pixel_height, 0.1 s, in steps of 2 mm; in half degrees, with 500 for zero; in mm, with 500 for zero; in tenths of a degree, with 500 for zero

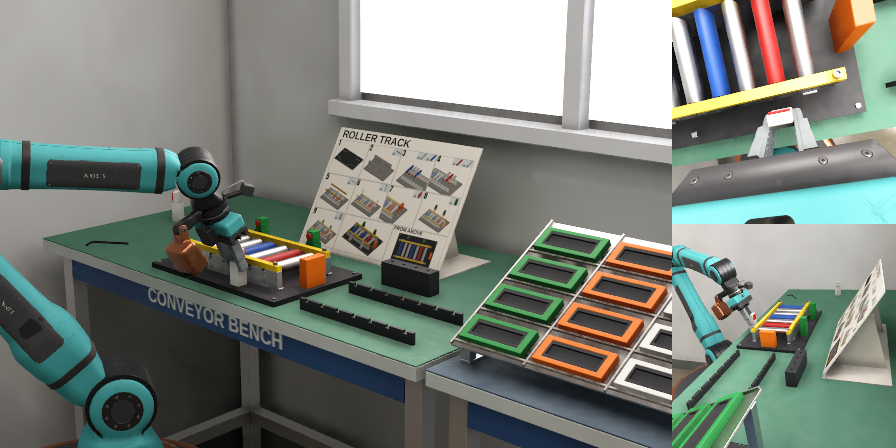R -208 628 2082, 29 91 29, 71 0 -70, 25. Base. Camera 1508, 0 25 97, 100 1 0

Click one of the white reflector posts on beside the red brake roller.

R235265438500500500475 B500500500
